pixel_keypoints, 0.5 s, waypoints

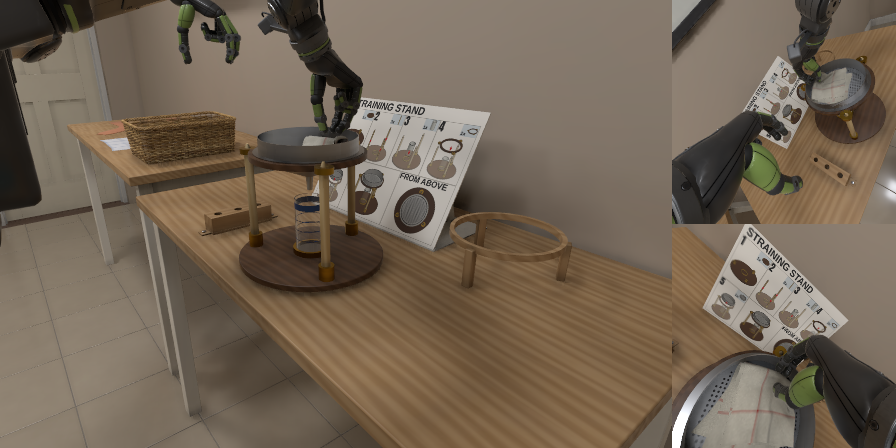R -10 -183 830, -6 95 32, 75 -17 64, 15, tips 15 32 124, 23 62 125, 7 62 125, -10 40 66, -21 39 60. L -256 -337 892, 1 93 37, -100 4 -8, 67, tips 15 -6 124, 24 -88 125, 7 -88 126, -10 -41 66, -21 -39 60. Base. Camera 395, -1 -93 -38

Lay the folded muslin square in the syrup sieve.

R496240493484343491500342495i500500500m500500500r500500500l500500500 L366151500349250500395249500t500500500m500499501l499500499 B500500500
